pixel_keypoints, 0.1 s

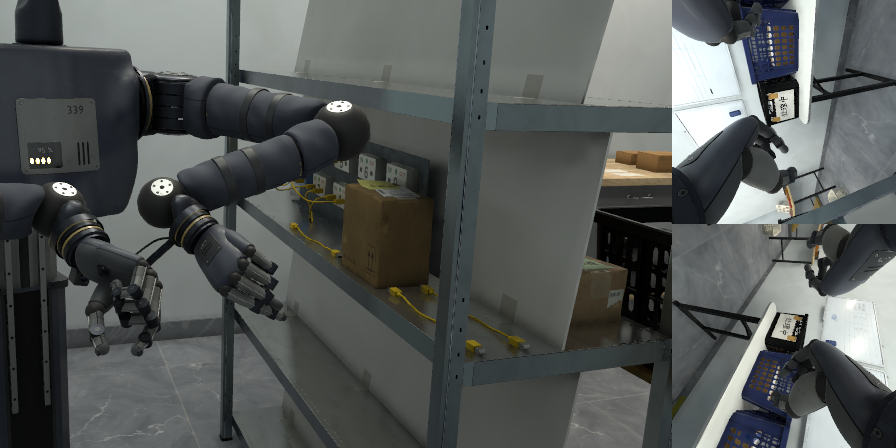R -248 140 874, 6 74 -67, 99 2 11, 12, tips 15 27 124, 15 66 126, 6 44 74, -10 40 66, -21 39 59. L -83 115 1032, 78 56 28, -19 -22 96, 12, tips 15 -27 125, 15 -66 126, 7 -43 74, -10 -40 66, -22 -39 60. Base. Camera 453, 5 -98 -21

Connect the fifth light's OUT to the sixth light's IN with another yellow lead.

R298558501274678501299678500t500500500i500499500m500500500r500500500l501500499 L366552500437618498439629502t500500500i500500500m500500500r500500500l500500500 B500500567
